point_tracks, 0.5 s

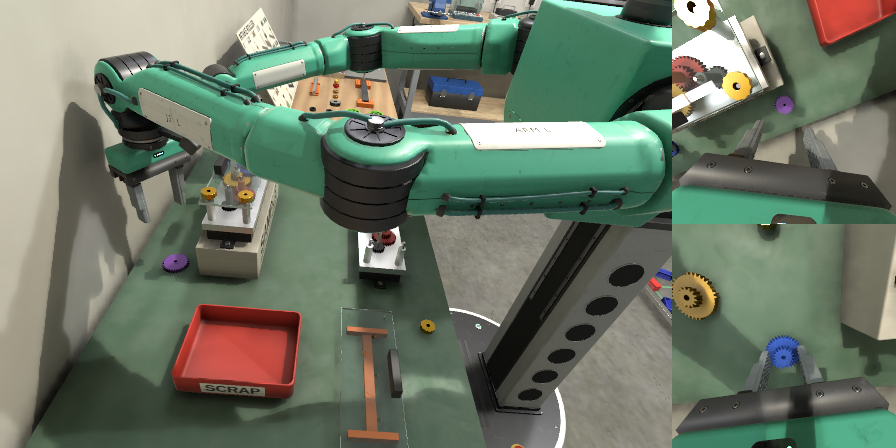R -284 -155 1005, -10 78 62, 5 63 -78, 40. L -297 -32 660, -8 79 61, -57 47 -68, 59. Base. Camera 552, 10 -78 -62
0: (221.9, 119.7, 0.931)
1: (227.6, 157.6, 1.028)
2: (223.7, 169.2, 0.982)
10: (146.0, 140.0, 0.586)
11: (139.9, 215.0, 0.633)
12: (180.5, 194.9, 0.686)
base: (0.000, 0.000, 0.000)

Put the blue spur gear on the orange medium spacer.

0: (222.0, 119.8, 0.929)
1: (227.7, 157.7, 1.027)
2: (223.7, 169.3, 0.980)
10: (145.9, 139.9, 0.587)
11: (139.9, 214.9, 0.633)
12: (180.5, 194.9, 0.687)
